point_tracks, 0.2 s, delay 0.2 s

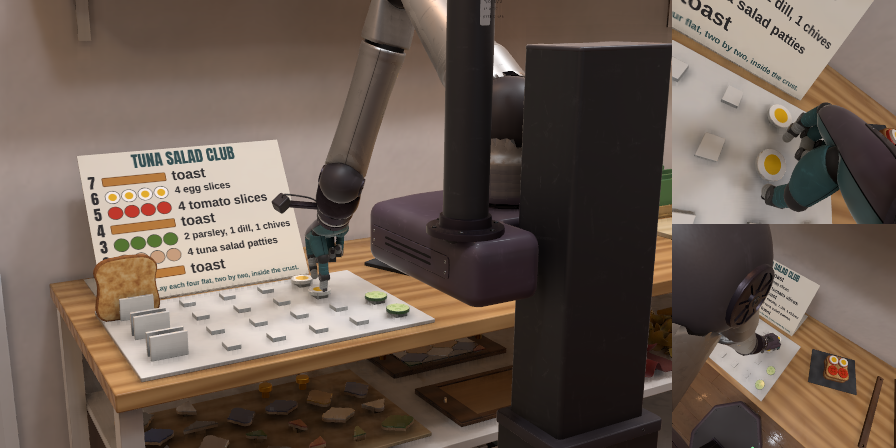R -32 101 1586, 1 97 24, -26 -23 94, 38, tips 15 10 125, 15 83 126, 6 43 74, -10 40 66, -22 39 60. Base. Camera 529, -1 -97 -24
0: (316.8, 214.9, 1.557)
1: (321.6, 281.4, 1.559)
2: (314.1, 272.4, 1.613)
3: (0.015, 0.010, 0.125)
4: (0.015, 0.083, 0.126)
5: (0.006, 0.043, 0.074)
6: (-0.010, 0.040, 0.066)
7: (-0.022, 0.039, 0.060)
base: (0.000, 0.000, 0.000)

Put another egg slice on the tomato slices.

0: (316.8, 225.3, 1.564)
1: (321.5, 291.5, 1.566)
2: (314.1, 282.2, 1.620)
7: (-0.021, 0.039, 0.059)
